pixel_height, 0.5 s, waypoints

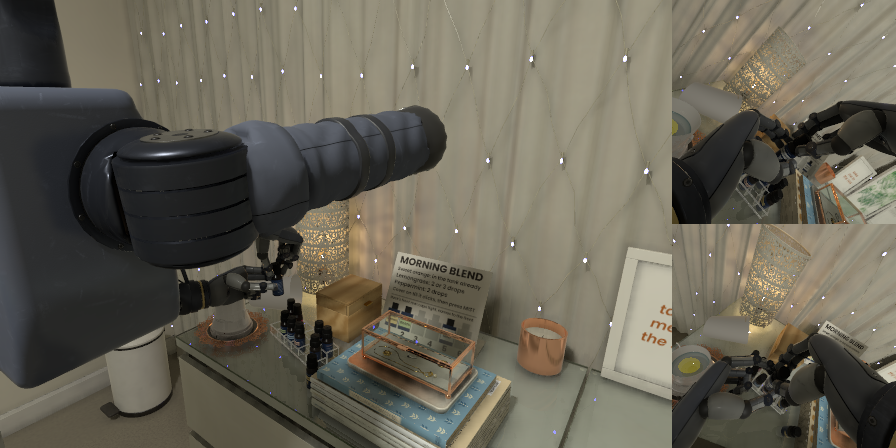R -128 339 810, -6 99 14, 62 -7 78, 13, tips 15 31 124, 23 60 125, 5 59 125, -10 43 56, -22 42 50. L -133 370 813, 99 5 -15, -15 1 -99, 23, tips 15 -26 124, 24 -64 126, 6 -65 125, -10 -40 66, -22 -39 59. Base. Camera 545, 0 28 96, 100 1 0

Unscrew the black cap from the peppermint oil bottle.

R275268206500500500487t501518494i498491497m500492496r500500500l500500500 L273281174500500500481t502475491i498516494m500513495r500500497l501499498 B500500500
